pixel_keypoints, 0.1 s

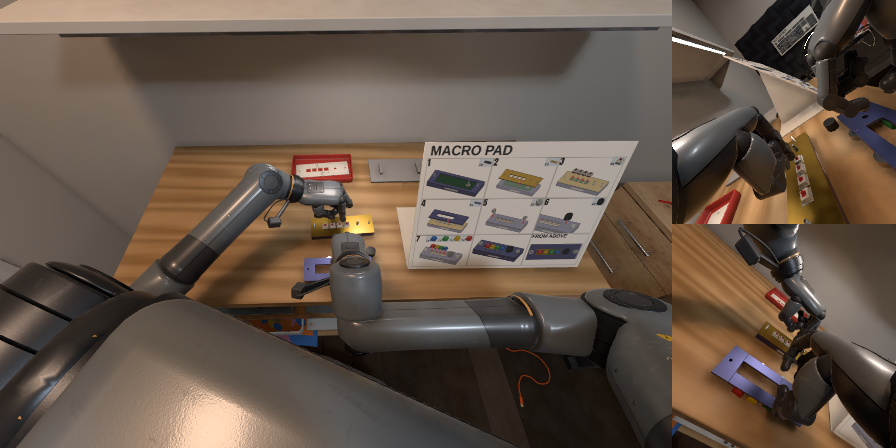R 13 90 590, 1 48 88, -1 -88 48, 9, tips 17 28 108, 26 64 109, 6 43 75, -13 40 67. L 16 -20 670, 41 48 78, -91 31 28, 0, tips 23 -44 80, 23 -47 124, 6 -44 75, -13 -40 67. Head 22 56. Camera 595, 0 -56 -83

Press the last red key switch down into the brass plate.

R505524500t500500500i500500500m500500500r500500500 L488447503504489502511485502t500500500i500500500m500500501r500500500
